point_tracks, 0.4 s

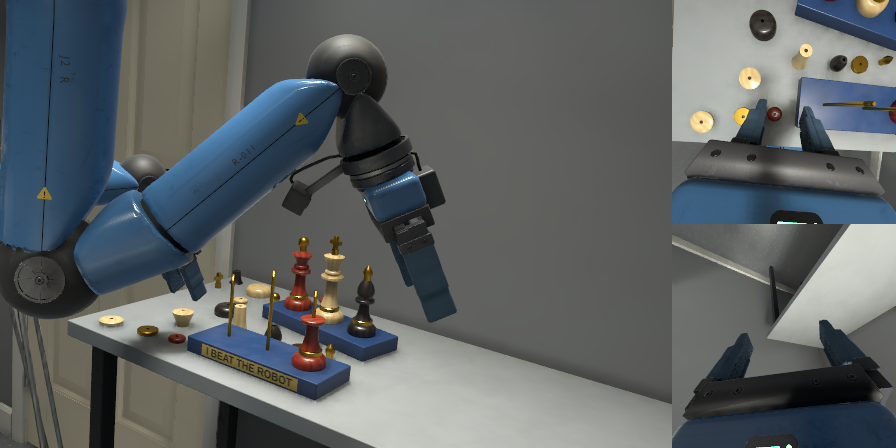R 91 64 686, 36 90 25, -10 -23 97, 94. L -261 111 1192, 20 82 54, 79 19 -58, 47. Base. Camera 467, 10 -98 -19
0: (384.0, 177.5, 0.655)
1: (438.7, 306.3, 0.631)
2: (413.1, 269.4, 0.741)
10: (163.0, 230.4, 1.127)
11: (198.8, 291.0, 1.172)
12: (173.2, 281.6, 1.212)
base: (0.000, 0.000, 0.000)

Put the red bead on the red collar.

0: (384.5, 177.8, 0.656)
1: (439.2, 306.6, 0.631)
2: (413.5, 269.7, 0.741)
10: (156.3, 259.5, 1.141)
11: (192.1, 318.1, 1.186)
12: (167.4, 307.7, 1.226)
base: (0.000, 0.000, -0.001)
